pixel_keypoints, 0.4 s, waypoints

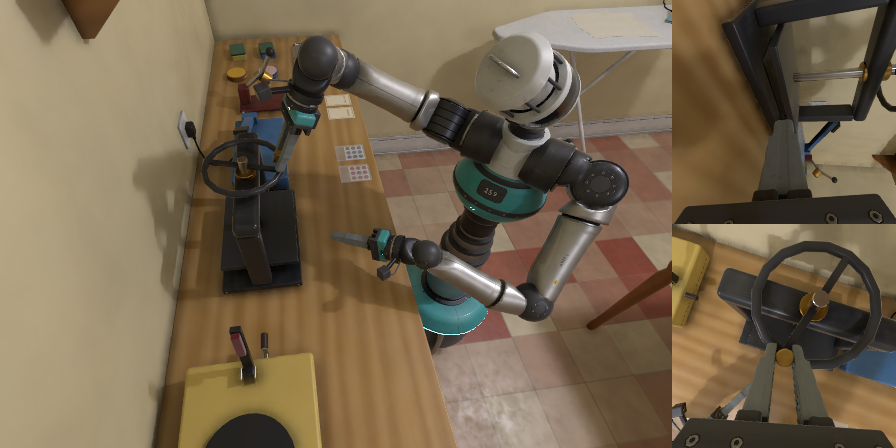R -120 -132 760, -39 66 64, -35 -75 57, 18. L 2 32 922, -91 -17 38, -18 -66 -73, 0. Camera 1635, 1 -61 -79

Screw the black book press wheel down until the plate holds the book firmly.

R458343483441423488438408483 L544531500499512497500522503
